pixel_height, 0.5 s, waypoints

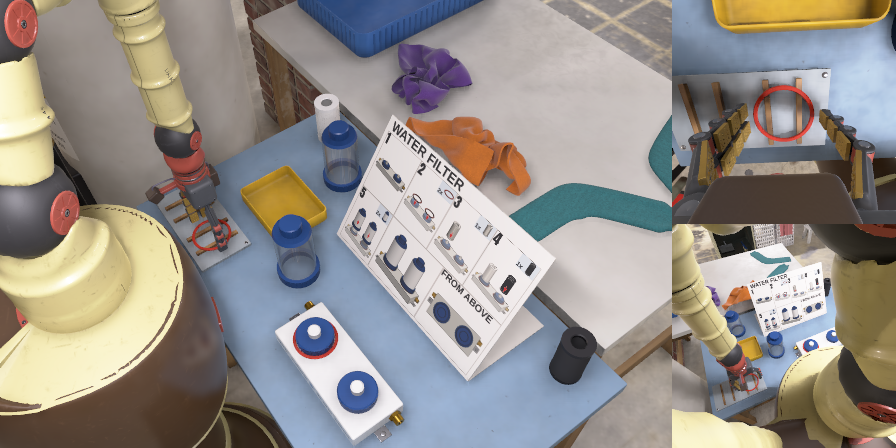R -341 1097 850, 0 100 -1, 56 0 -83, 95. Camera 1134, -5 79 61, 100 6 0

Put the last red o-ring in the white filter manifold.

R210230030501500499486
